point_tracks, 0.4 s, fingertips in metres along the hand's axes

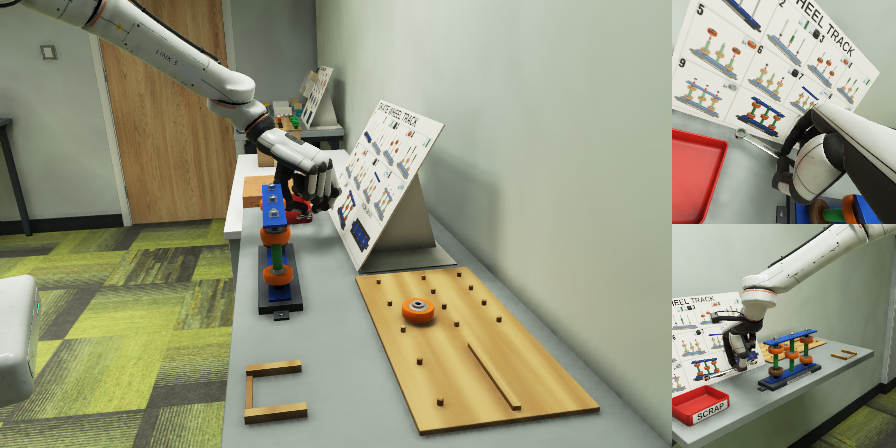R -55 -20 1016, 6 94 33, 99 -1 -16, 0, tips 25 52 155, 26 80 157, 9 64 91, -15 60 81, -31 58 74. Base. Camera 1192, -2 -94 -35
0: (304.5, 158.0, 0.976)
1: (304.6, 213.7, 1.017)
2: (313.8, 213.5, 1.014)
3 thumb: (0.025, 0.052, 0.155)
4 index: (0.026, 0.080, 0.157)
5 middle: (0.009, 0.064, 0.091)
6 ring: (-0.015, 0.060, 0.081)
7 little: (-0.031, 0.058, 0.074)
base: (0.000, 0.000, 0.000)

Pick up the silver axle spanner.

0: (305.3, 145.6, 0.967)
1: (305.2, 202.3, 1.008)
2: (314.7, 202.1, 1.004)
3 thumb: (0.025, 0.056, 0.153)
4 index: (0.027, 0.077, 0.155)
5 middle: (0.009, 0.063, 0.092)
6 ring: (-0.015, 0.061, 0.081)
